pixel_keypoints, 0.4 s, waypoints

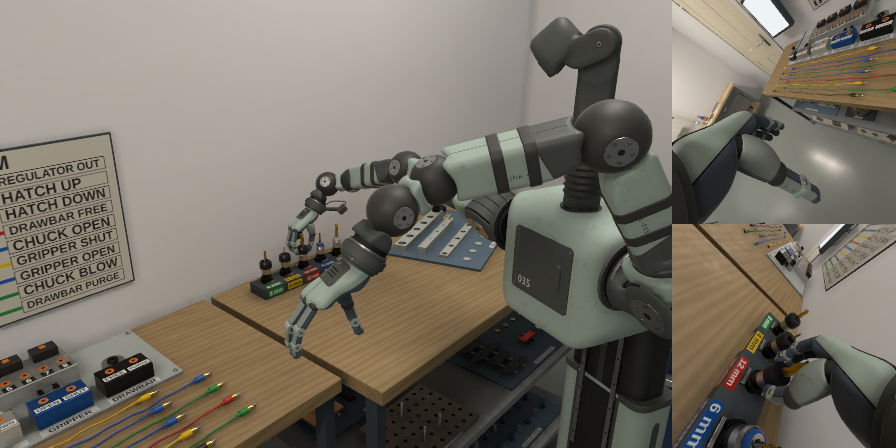R -97 72 1628, 2 94 34, -85 19 -48, 28, tips 13 19 104, 20 60 105, 5 59 104, -9 34 55. L -14 158 794, 3 94 35, 93 -15 34, 81, tips 13 10 103, 18 -89 104, 3 -89 105, -11 -90 102. Base. Camera 1579, -3 -94 -35

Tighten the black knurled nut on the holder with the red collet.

R464476499471535491461536506t503526491i499486496m499487496r500500496 L486549499521654499455678499 B500500500
